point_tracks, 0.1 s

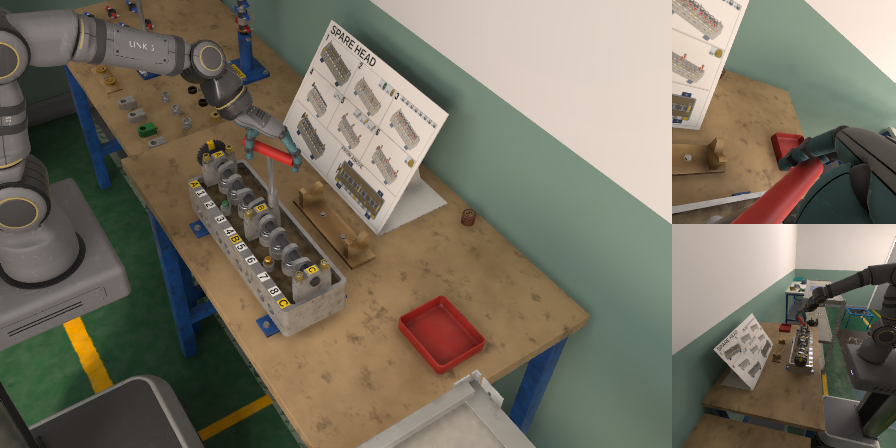R -118 -119 1281, -2 70 71, 96 21 -18, 73, tips 12 -1 105, 19 80 106, 2 89 105. Base. Camera 1101, 2 -70 -72
0: (266.2, 102.5, 1.196)
1: (245.5, 152.2, 1.290)
2: (294.1, 162.2, 1.273)
3: (0.012, -0.001, 0.105)
4: (0.019, 0.080, 0.106)
5: (0.002, 0.089, 0.105)
base: (0.000, 0.000, 0.000)

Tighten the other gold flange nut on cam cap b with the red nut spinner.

0: (266.1, 100.4, 1.193)
1: (246.8, 156.2, 1.275)
2: (291.3, 154.6, 1.281)
3: (0.013, 0.008, 0.104)
4: (0.018, 0.070, 0.105)
5: (0.004, 0.088, 0.105)
